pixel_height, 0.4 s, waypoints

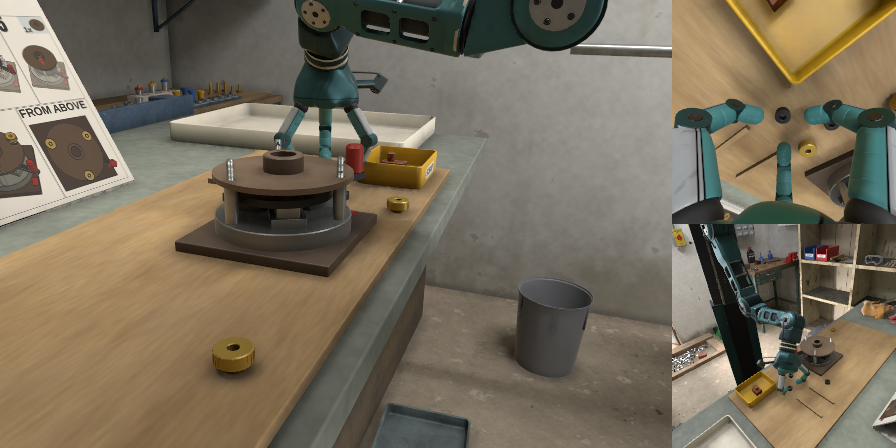R -11 200 800, 1 100 0, 2 0 -100, 50, tips 0 -34 138, 29 17 138, -29 17 138. Base. Camera 237, 1 34 94, 100 -2 0

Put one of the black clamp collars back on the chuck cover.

R325171033500500500501t500500500i501501500m500500500 B500500500
